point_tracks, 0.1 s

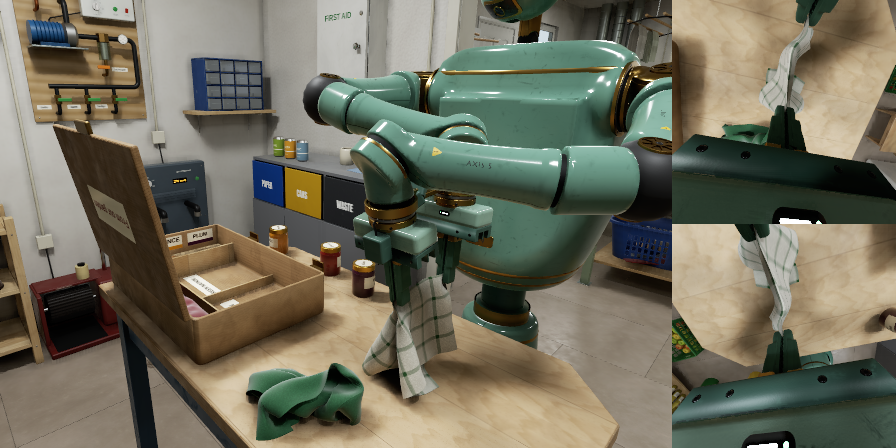R 179 82 702, -4 96 27, -68 -22 70, 2. L 93 103 626, 14 89 42, 68 23 -70, 2. Base. Camera 438, 1 -95 -30
0: (453.0, 201.5, 0.670)
1: (450.5, 275.2, 0.695)
2: (439.1, 271.1, 0.710)
10: (391.7, 219.6, 0.575)
11: (404.6, 296.3, 0.618)
12: (392.9, 291.2, 0.633)
base: (0.000, 0.000, 0.000)

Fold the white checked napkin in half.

0: (453.9, 197.4, 0.667)
1: (451.1, 271.4, 0.693)
2: (440.3, 267.6, 0.707)
10: (392.5, 215.1, 0.572)
11: (405.1, 292.1, 0.616)
12: (394.2, 287.5, 0.630)
